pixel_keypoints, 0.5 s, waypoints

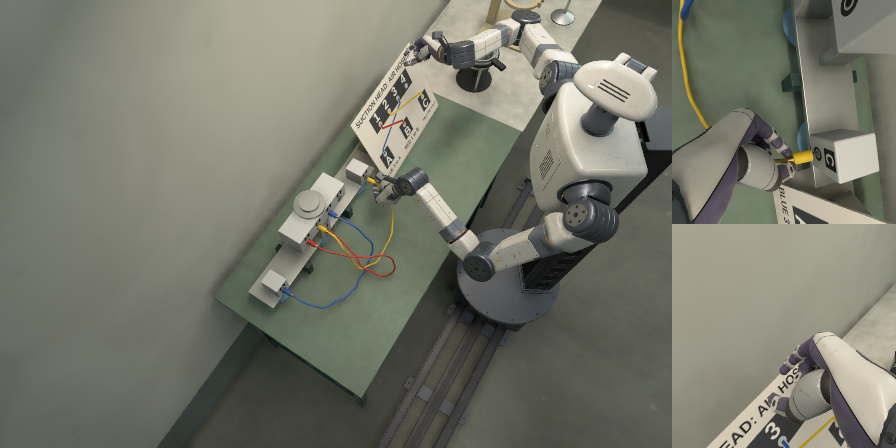R 241 -560 1619, -72 27 64, 5 -90 44, 16, tips 15 25 124, 15 69 125, 6 44 74, -10 40 66, -21 39 60. L 143 -139 1681, -25 -48 84, 34 -85 -39, 0, tips 16 -36 124, 17 -56 126, 6 -44 71, -10 -40 63, -21 -39 56. Base. Camera 1549, -7 -44 -90

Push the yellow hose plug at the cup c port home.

R600224500570255502570248499t500500499i500499500m500500500l500500500 L547456501536428499533439502t503477491i504525489m500500494r500499495l500499496 B500500500
